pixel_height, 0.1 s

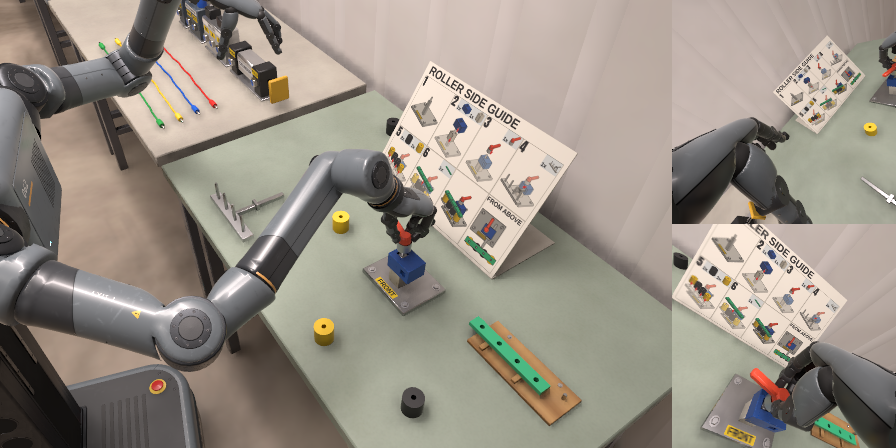R 128 746 743, 0 100 -1, 90 0 43, 15, tips 17 30 123, 25 61 124, 6 62 124, -14 43 56. L -184 554 1097, 0 100 0, -95 0 -30, 96, tips 17 13 122, 29 -106 123, 6 -107 125, -18 -107 121. Base. Camera 892, 0 70 72, 100 0 0

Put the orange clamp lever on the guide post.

R404235141500500500485t502517495i499492497m500491496r500499500 L248049338 B500500500
